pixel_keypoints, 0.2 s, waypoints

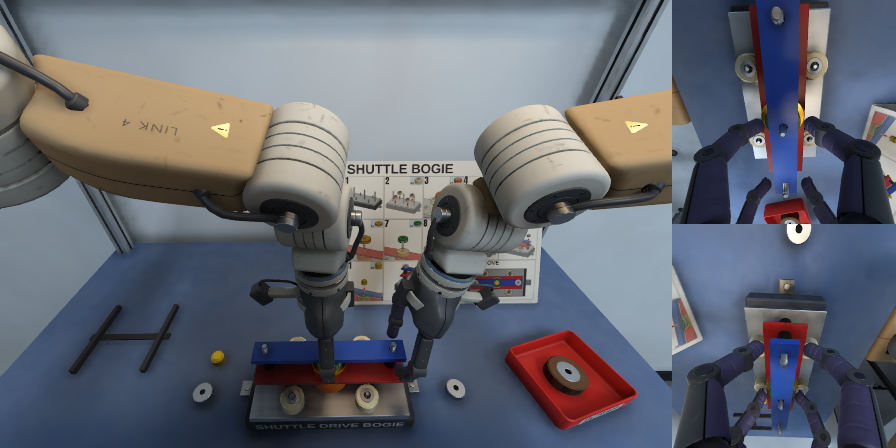R 89 181 422, -21 79 57, 2 59 -81, 41, tips 0 -29 146, 0 28 146. L -10 182 420, 4 81 59, -2 -59 81, 42, tips 0 29 146, 0 -29 147. Base. Camera 506, 0 -81 -59

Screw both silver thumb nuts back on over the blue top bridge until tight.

R596583457559644462567699466t500500500i500499500 L487582457491645462492701466t500499500i500500500 B500500500
